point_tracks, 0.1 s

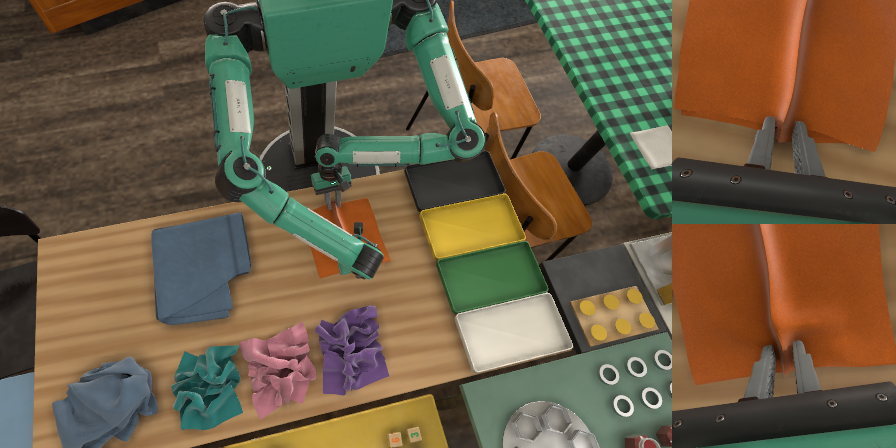R 49 111 1352, -12 8 99, 96 -25 14, 19. L -8 -63 1428, 6 69 72, -96 24 -15, 19. Base. Camera 1293, 3 -41 -91
0: (358.8, 260.5, 1.233)
1: (345.3, 262.3, 1.349)
2: (358.0, 258.9, 1.355)
10: (329.8, 173.4, 1.342)
11: (326.5, 204.4, 1.425)
12: (338.6, 201.4, 1.431)
base: (0.000, 0.000, 0.000)

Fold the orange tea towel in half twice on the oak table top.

0: (358.4, 260.8, 1.238)
1: (345.3, 262.7, 1.354)
2: (357.4, 259.4, 1.359)
10: (329.9, 174.5, 1.345)
11: (326.8, 205.0, 1.430)
12: (338.4, 202.2, 1.435)
